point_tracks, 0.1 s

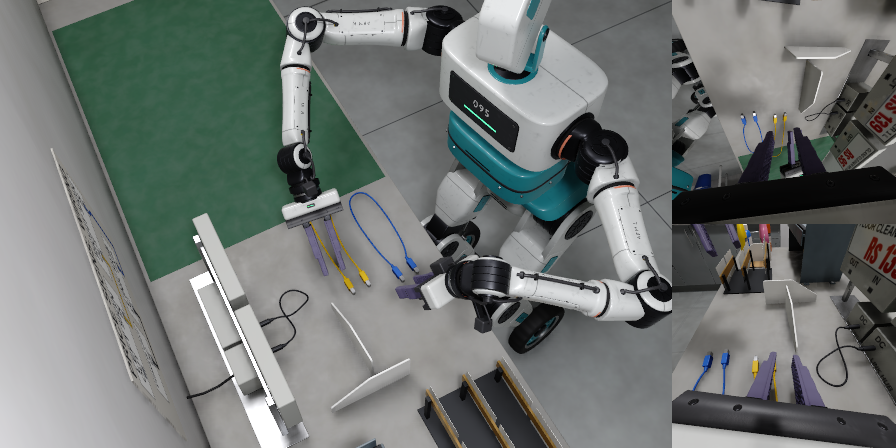R -7 97 1652, 32 93 17, -94 33 2, 28. L 151 126 1471, -43 14 89, -78 43 -44, 36. Base. Camera 1522, -8 -53 -85
0: (314.6, 216.4, 1.632)
1: (342.3, 262.5, 1.652)
2: (322.0, 269.5, 1.653)
10: (443.7, 281.8, 1.364)
11: (399.6, 292.4, 1.458)
12: (420.3, 279.1, 1.483)
base: (0.000, 0.000, 0.000)

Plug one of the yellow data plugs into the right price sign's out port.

0: (317.5, 216.0, 1.626)
1: (346.2, 260.4, 1.655)
2: (326.4, 268.6, 1.651)
10: (455.0, 282.9, 1.361)
11: (409.7, 292.0, 1.456)
12: (428.6, 275.4, 1.479)
